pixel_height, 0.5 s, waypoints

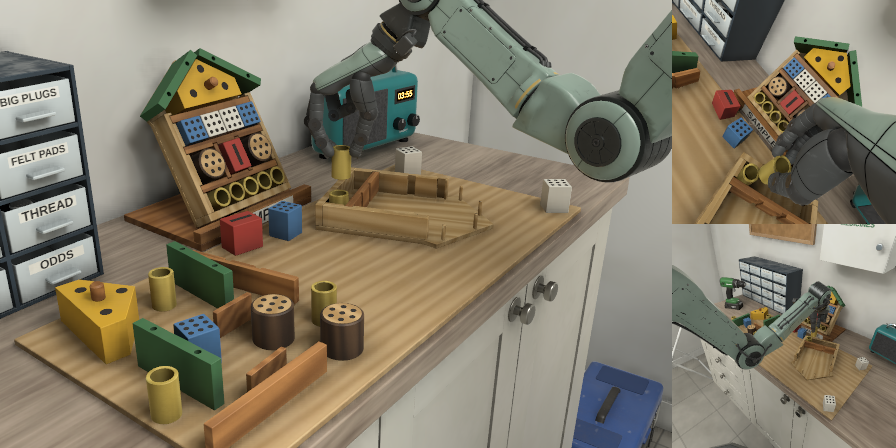R 9 332 1065, 0 100 -1, -96 0 30, 21, tips 19 34 149, 31 73 150, 8 76 150, -14 51 67. Base. Camera 469, 0 40 92, 100 0 0

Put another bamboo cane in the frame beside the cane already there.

R344151123501501500485t502522493i498490497m500489495r500499500
